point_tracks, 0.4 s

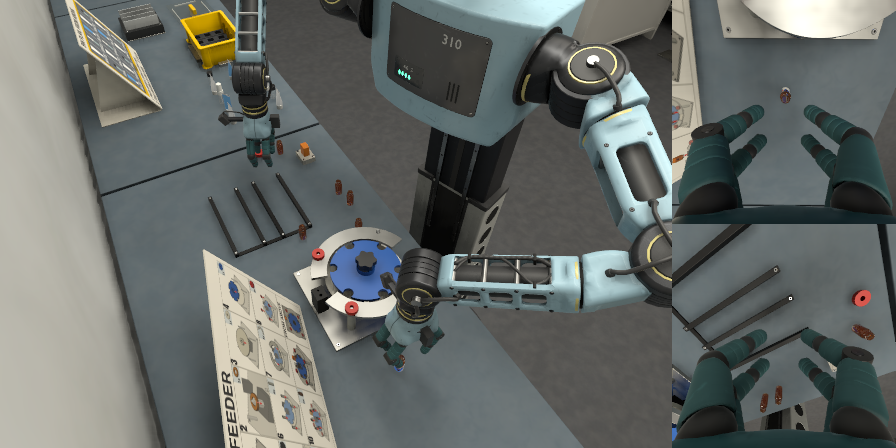R -185 -175 1189, 2 66 75, 2 -75 66, 34, tips 19 -25 131, 19 25 131, -19 25 131, -19 -25 131. L 128 223 846, 2 65 76, 89 -36 29, 40, tips 19 28 131, 19 -29 131, -19 -28 131, -19 28 131. Base. Camera 1753, -2 -65 -76
0: (255.6, 115.5, 1.099)
1: (261.1, 161.6, 1.171)
2: (263.7, 147.7, 1.207)
3: (0.019, -0.025, 0.131)
4: (0.019, 0.025, 0.131)
5: (-0.019, 0.025, 0.131)
6: (-0.019, -0.025, 0.131)
10: (412.5, 312.2, 0.755)
11: (419.3, 338.5, 0.854)
12: (391.2, 352.9, 0.837)
13: (0.019, 0.028, 0.131)
14: (0.019, -0.029, 0.131)
15: (-0.019, -0.028, 0.131)
16: (-0.019, 0.028, 0.131)
base: (0.000, 0.000, 0.000)

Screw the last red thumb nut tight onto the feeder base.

0: (246.8, 92.8, 1.177)
1: (255.4, 137.0, 1.250)
2: (252.2, 125.1, 1.284)
10: (412.6, 312.2, 0.755)
11: (419.2, 338.5, 0.854)
12: (391.2, 352.9, 0.837)
